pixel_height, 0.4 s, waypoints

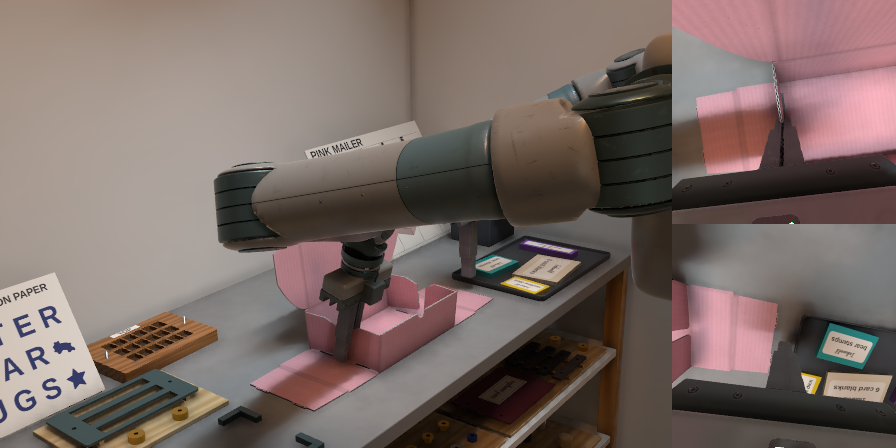R 250 605 1578, 3 100 2, 64 -3 77, 0. L -13 626 1269, -20 97 17, 65 0 76, 2. Base. Camera 646, -1 30 95, 100 4 0

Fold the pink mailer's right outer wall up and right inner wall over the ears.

R468270040500501500500 L342351020500500500498 B500500500
